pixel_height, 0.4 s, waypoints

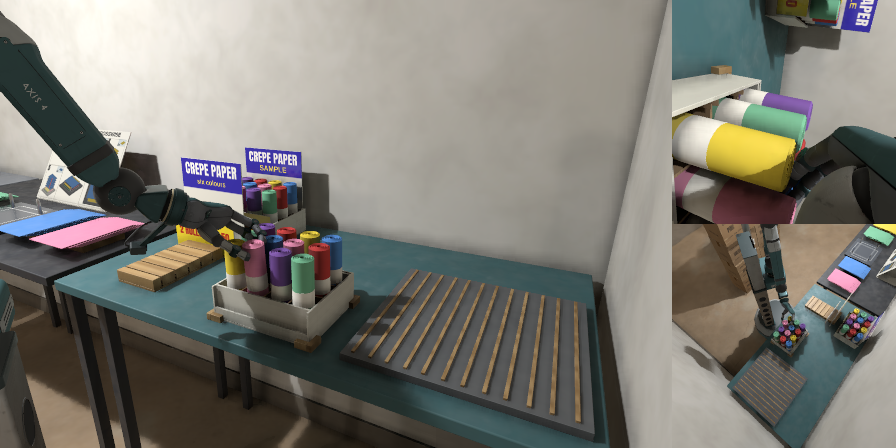R -157 295 728, 79 57 -24, 32 -5 94, 35, tips 15 22 125, 21 72 125, 4 72 125. Base. Camera 432, 0 32 95, 100 0 0

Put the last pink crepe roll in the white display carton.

R250247137500500500499t500499500i500500499m500501500
